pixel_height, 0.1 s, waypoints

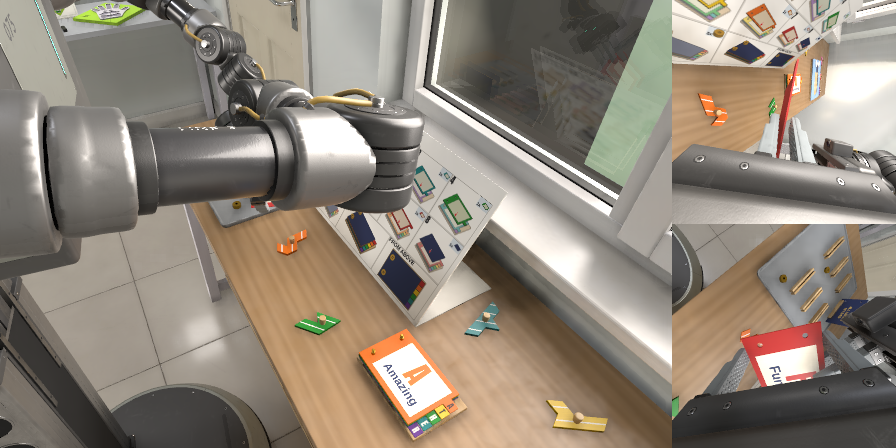R -144 540 731, -3 82 58, -7 -58 81, 101. L -94 521 777, 50 51 -70, 4 -82 -57, 15. Base. Camera 730, 0 67 75, 100 0 0

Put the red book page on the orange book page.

R261180191500500500490 L288158209500500500503
